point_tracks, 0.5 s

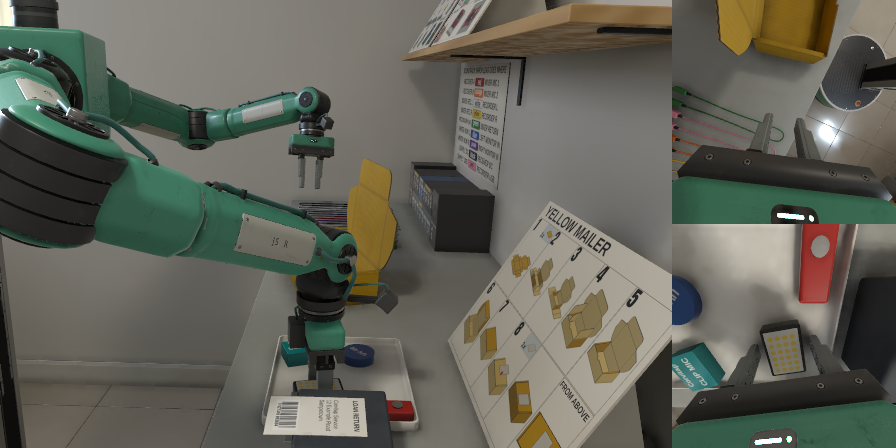R -24 239 811, -3 96 26, 18 26 -95, 68. L -68 -103 1457, -5 100 -2, -96 -5 -28, 30. Base. Camera 457, 3 -97 -25
0: (320.4, 312.9, 0.780)
1: (313.9, 374.6, 0.853)
2: (323.2, 408.0, 0.769)
10: (310.9, 136.1, 1.459)
11: (299.0, 182.0, 1.450)
12: (318.2, 183.4, 1.464)
base: (0.000, 0.000, 0.000)

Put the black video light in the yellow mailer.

0: (320.4, 312.3, 0.780)
1: (316.7, 384.7, 0.824)
2: (319.6, 395.1, 0.798)
10: (310.8, 136.1, 1.459)
11: (299.0, 182.0, 1.450)
12: (318.1, 183.3, 1.464)
